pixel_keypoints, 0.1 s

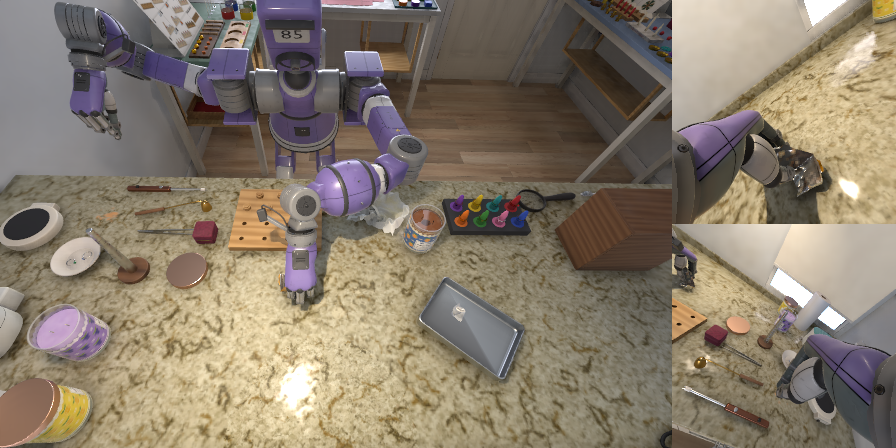R -530 -219 726, -4 58 81, -7 81 -58, 0, tips 13 42 124, 17 51 125, 6 45 63, -10 43 56. L -90 154 705, -4 58 81, -6 -82 58, 6, tips 15 -34 124, 24 -56 126, 6 -55 125, -10 -40 66. Base. Camera 694, 4 -58 -82

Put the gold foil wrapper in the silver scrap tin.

Rt503513495i502487495m500499501r500499501 L457560499461590496461601502t500496500i500505500m500505500r500500499 B500500500
